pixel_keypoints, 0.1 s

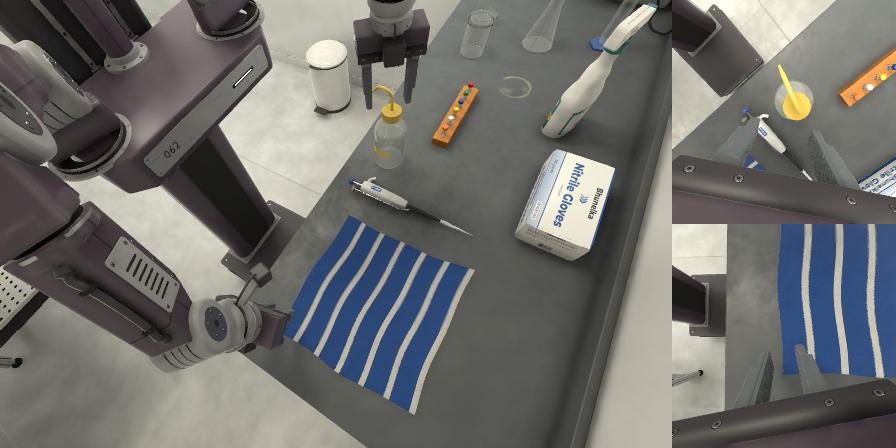R -109 171 599, 20 18 96, 94 24 -24, 30. L 101 -245 606, 12 44 89, 99 -13 -7, 63. Camera 661, -11 -45 -89

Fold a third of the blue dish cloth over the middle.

R413644501432625501454639500 L541271524560346519522349524
